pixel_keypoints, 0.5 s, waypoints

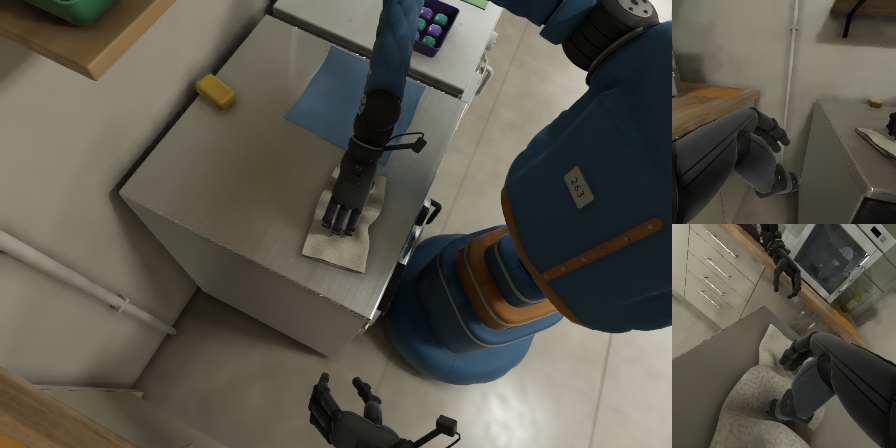R 31 -22 827, -11 43 89, -37 82 -44, 56, tips 17 14 123, 27 86 125, 6 87 125, -16 88 121. L 10 276 695, -23 -39 89, 95 11 29, 42, tips 17 -17 123, 26 -76 125, 6 -76 124, -15 -76 121. Camera 1618, 9 -39 -92

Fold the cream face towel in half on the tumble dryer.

R524437505522457508506509501t500491500i500500500m500498500r500498500 L524829500522738501485738499t500500500i500500500m500500500r500500500
